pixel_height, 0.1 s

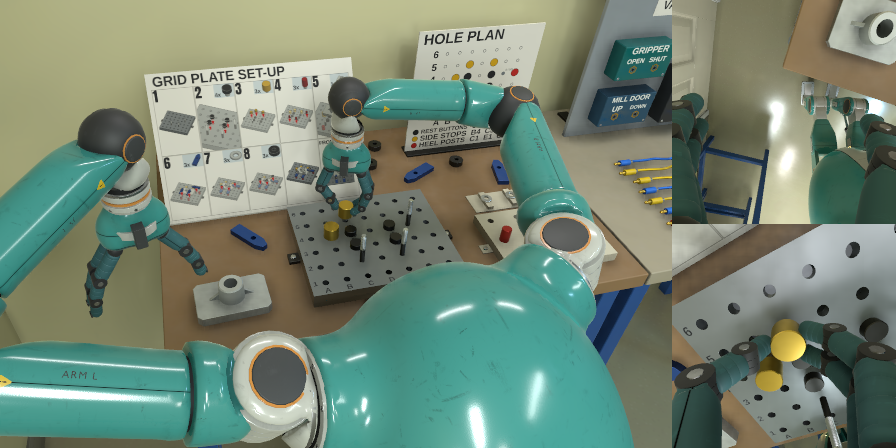R 39 719 900, 1 100 0, 99 -1 -13, 21, tips 0 -18 145, 12 20 146, -12 20 147. L -243 598 560, 0 100 0, 87 1 49, 126, tips 0 75 145, 12 -74 147, -12 -74 147. Base. Camera 787, 2 65 76, 100 -3 0

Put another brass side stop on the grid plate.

R343205063500500500485t500512495i500491497m500489496 L147283189 B500500500
